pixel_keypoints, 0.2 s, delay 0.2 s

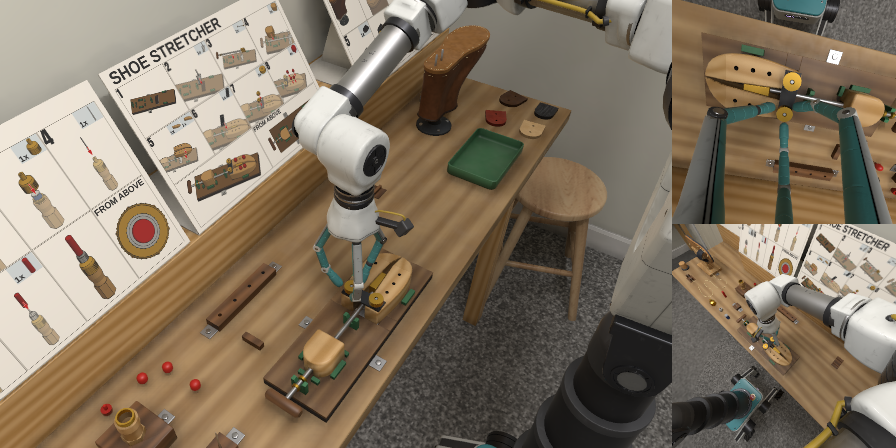R 27 106 996, 0 72 70, -79 43 -44, 31, tips 0 -22 200, 19 11 199, -19 11 199. Base. Camera 835, 0 -72 -69

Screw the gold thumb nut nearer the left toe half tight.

R516517500524581498505598502t500506500i496498501m504498501
